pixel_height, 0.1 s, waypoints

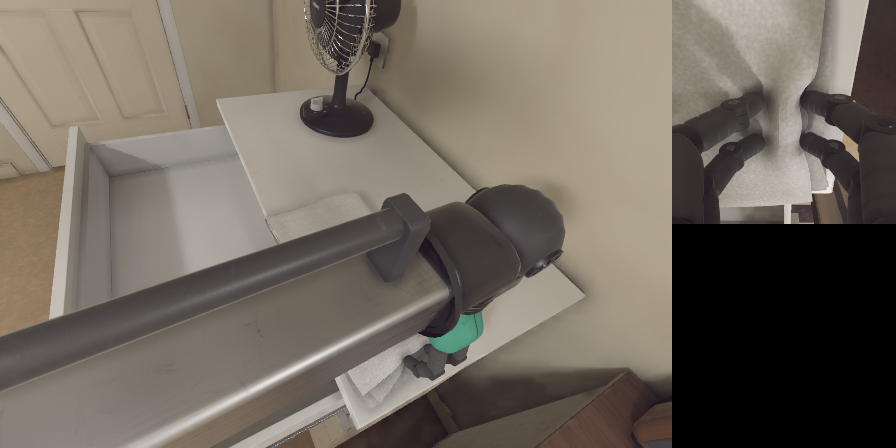R 158 413 154, 0 100 0, 46 0 -89, 24, tips 19 -20 147, 18 20 147, -18 20 147, -18 -24 147. Camera 602, 9 75 66, 99 -12 0

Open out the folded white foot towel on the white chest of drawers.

R412340189500500500492t500505500i500496500m500496500r500505500
